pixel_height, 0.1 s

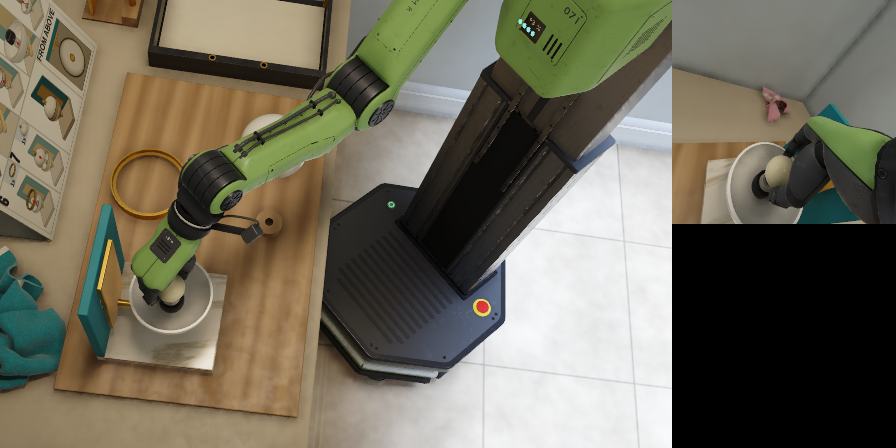R -80 1175 408, 0 100 0, -69 0 -72, 25, tips 14 18 125, 16 70 125, 7 45 69, -10 42 62. Base. Camera 1357, 14 90 41, 99 -15 0

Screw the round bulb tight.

R167286183500500500507t501495500i500505500m500500499r500500499 B500500500
